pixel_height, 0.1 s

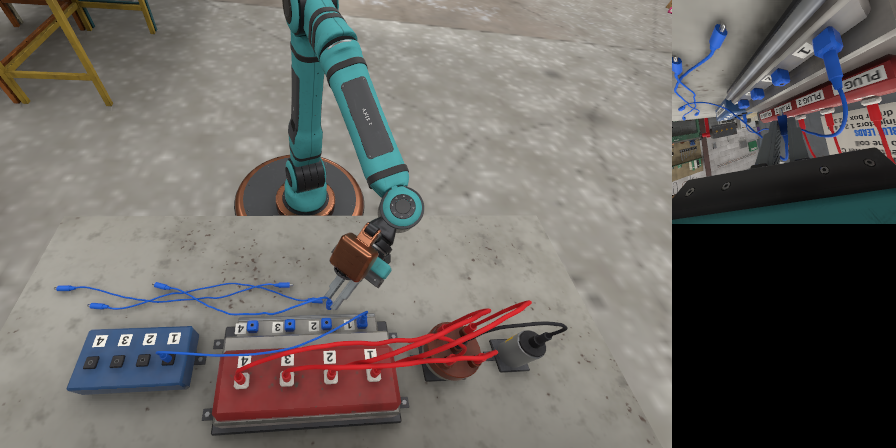R 38 587 243, -57 46 -68, 76 0 -65, 11. Base. Camera 720, 6 81 59, 100 -8 0

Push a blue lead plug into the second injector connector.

R330310110495497504489 B500500500
